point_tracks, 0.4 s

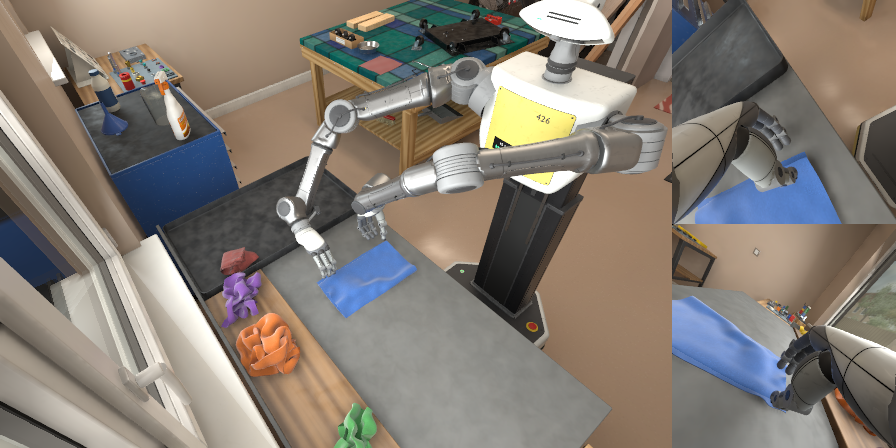R -29 146 1273, 29 88 39, 45 24 -86, 35, tips 14 25 134, 25 76 135, 6 76 135, -11 77 132. L 149 37 1364, 34 84 42, 57 17 -81, 36, tips 14 -25 134, 25 -77 135, 7 -77 135, -12 -77 131. Base. Camera 1061, -7 -69 -72
0: (315.0, 236.1, 1.227)
1: (322.7, 265.0, 1.297)
2: (329.9, 270.7, 1.249)
3: (0.014, 0.025, 0.134)
4: (0.025, 0.076, 0.135)
5: (0.006, 0.076, 0.135)
6: (-0.011, 0.077, 0.132)
10: (367.3, 204.0, 1.314)
11: (382.9, 235.2, 1.342)
12: (372.5, 232.1, 1.387)
13: (0.014, -0.025, 0.134)
14: (0.025, -0.077, 0.135)
15: (0.007, -0.077, 0.135)
16: (-0.012, -0.077, 0.131)
base: (0.000, 0.000, 0.000)

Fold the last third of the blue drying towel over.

0: (312.7, 228.8, 1.216)
1: (319.1, 256.7, 1.294)
2: (325.8, 263.6, 1.247)
3: (0.015, 0.025, 0.134)
6: (-0.011, 0.076, 0.132)
10: (375.2, 203.5, 1.265)
11: (388.9, 235.5, 1.305)
12: (377.2, 231.1, 1.346)
15: (0.006, -0.077, 0.135)
